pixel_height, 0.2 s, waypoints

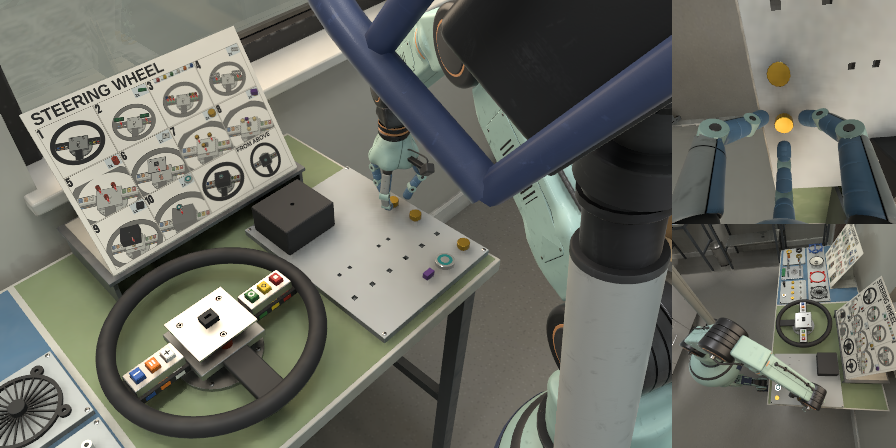R 77 795 945, 0 100 0, -99 0 -15, 40, tips 0 -28 147, 24 14 147, -25 14 147. Base. Camera 823, -3 68 74, 100 5 0

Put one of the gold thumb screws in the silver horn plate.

R392196022500500500501t500500500i501500500m500500500 B500500500
